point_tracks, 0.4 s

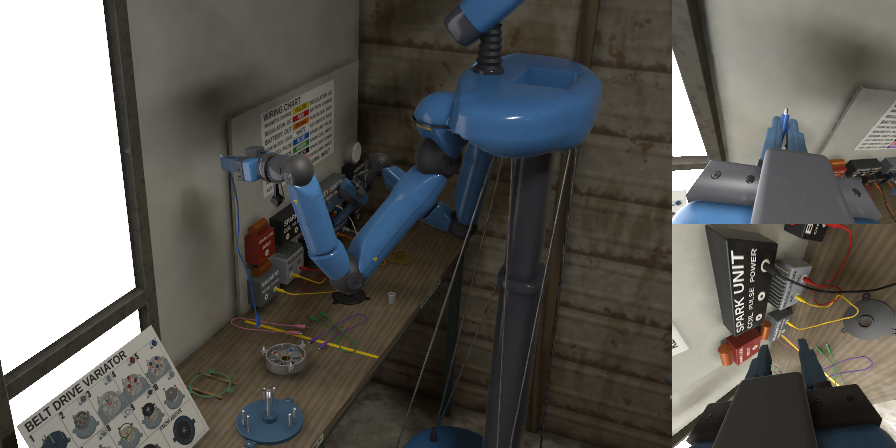R -12 -25 2460, -66 72 21, 73 57 37, 40. L -262 -149 1879, -79 -13 61, 61 -32 72, 11. Base. Camera 1256, 1 -91 -41
0: (356.2, 187.9, 2.434)
1: (324.2, 209.7, 2.448)
2: (337.9, 220.4, 2.471)
10: (263.6, 166.0, 1.806)
11: (232.2, 160.3, 1.890)
12: (223.3, 163.7, 1.868)
base: (0.000, 0.000, 0.000)

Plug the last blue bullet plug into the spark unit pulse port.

0: (357.7, 189.0, 2.439)
1: (325.0, 209.6, 2.452)
2: (338.5, 222.0, 2.464)
10: (267.1, 148.5, 1.855)
11: (234.9, 144.3, 1.935)
12: (229.3, 146.3, 1.920)
